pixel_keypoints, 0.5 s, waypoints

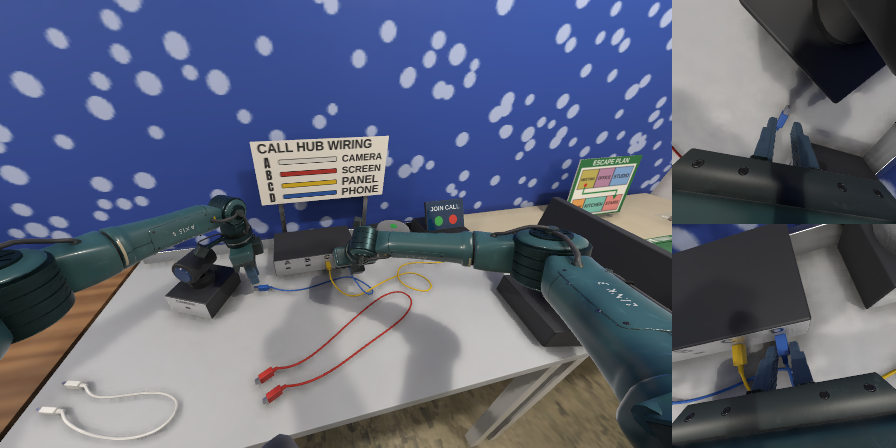R 38 124 685, -13 39 91, 98 -11 18, 18. L -223 141 612, 9 83 55, -30 -51 81, 21. Base. Camera 504, 0 -85 -53

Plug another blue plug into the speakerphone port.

R521540465505558469520555472 L404525509419569507418584507 B500500500
